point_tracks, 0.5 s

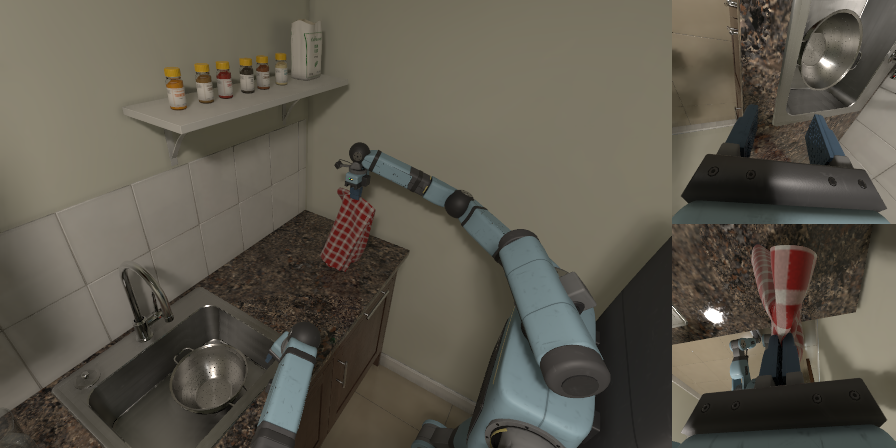R 76 -111 1383, -5 84 54, 55 -43 72, 3. L -144 373 942, -40 62 67, -74 -65 15, 60. Camera 1921, 6 -84 -54
0: (357.4, 165.7, 1.318)
1: (353.2, 195.5, 1.375)
2: (356.2, 193.3, 1.391)
10: (295.6, 346.3, 0.861)
11: (269.9, 353.3, 0.948)
12: (291.7, 374.7, 0.936)

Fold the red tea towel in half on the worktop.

0: (357.4, 165.8, 1.318)
1: (353.1, 195.6, 1.374)
2: (356.3, 193.3, 1.391)
10: (295.7, 346.2, 0.861)
11: (269.9, 353.2, 0.948)
12: (291.7, 374.7, 0.936)
